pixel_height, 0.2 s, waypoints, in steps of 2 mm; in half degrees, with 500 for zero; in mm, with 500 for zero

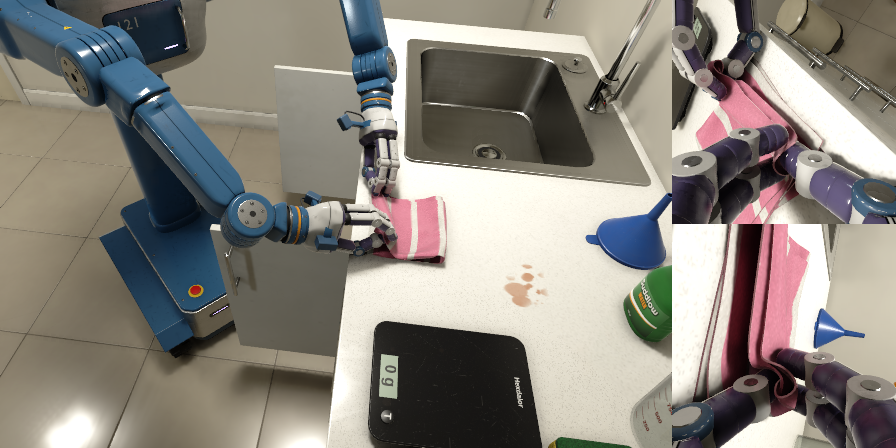R 106 577 488, 93 31 19, 27 -94 20, 0, tips 0 -6 146, 12 4 148, -12 3 146. L 104 587 608, 5 57 -82, -40 76 51, 0, tips 0 5 146, 12 -6 147, -12 -5 147. Camera 1526, 3 75 66, 100 -4 0

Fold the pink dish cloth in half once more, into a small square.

R385232476500500500500t500493497i500509497m500510499 L378186470500500500500t500509498i500491498m500490498
